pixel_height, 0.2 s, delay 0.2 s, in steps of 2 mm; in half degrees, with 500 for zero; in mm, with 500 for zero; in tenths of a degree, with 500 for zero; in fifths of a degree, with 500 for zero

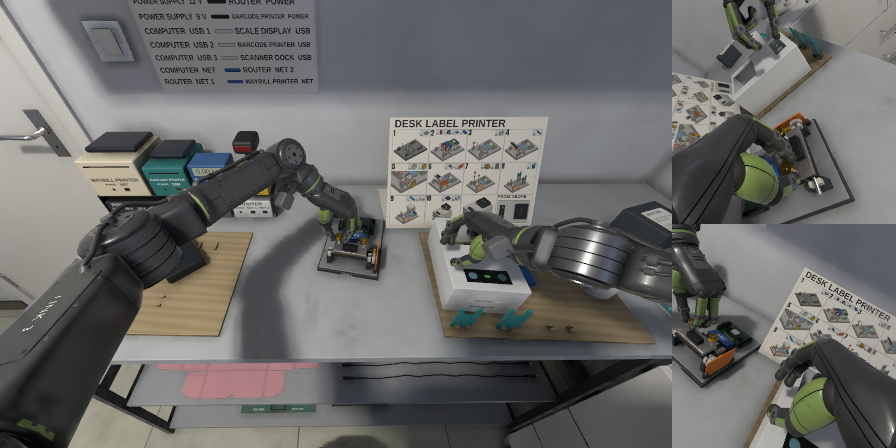R 229 410 357, -26 94 23, -8 -26 96, 29, tips 15 25 125, 23 69 125, 6 69 125, -10 40 66, -22 39 59. L 6 472 457, 2 100 0, -99 2 10, 11, tips 18 -34 124, 24 -58 125, 7 -61 124, -10 -42 56, -22 -42 51. Base. Head 0 43. Camera 1382, 0 69 73, 100 0 0

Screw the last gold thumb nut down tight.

R452249486t500500500i500500500m500499500r500500500l500500500 L338234455501467500507t500505500i500495500m500496500r500501500l501500500 B500500500
